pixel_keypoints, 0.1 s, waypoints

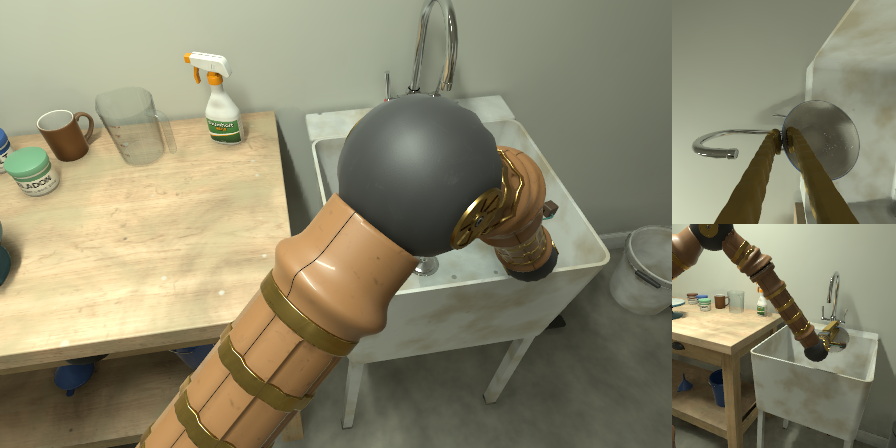R 297 -181 1048, -15 -74 65, 18 63 76, 10. Camera 1626, 0 -65 -76

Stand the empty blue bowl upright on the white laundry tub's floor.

R645422517621376533623386523
